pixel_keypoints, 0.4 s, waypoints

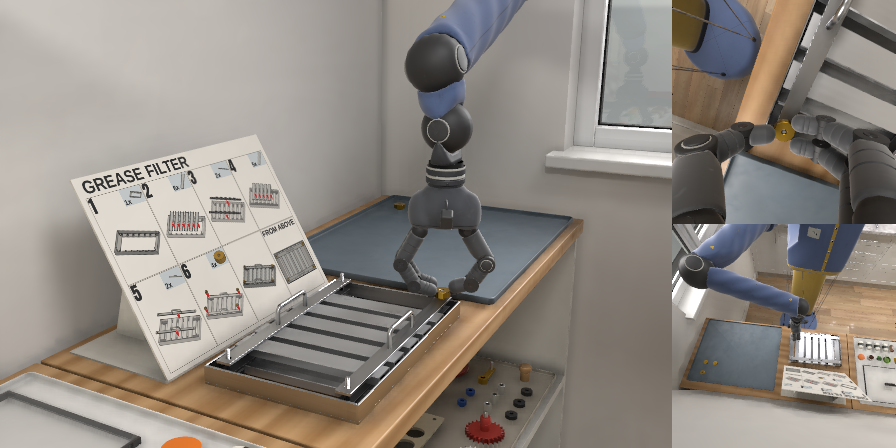R 169 108 1210, 1 96 28, -99 -4 16, 17, tips 0 -22 158, 15 18 161, -15 18 161. Base. Camera 488, -1 -96 -28

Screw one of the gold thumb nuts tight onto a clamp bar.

R606492500615596512593604488t500498500i500505500m500505500 B500500500
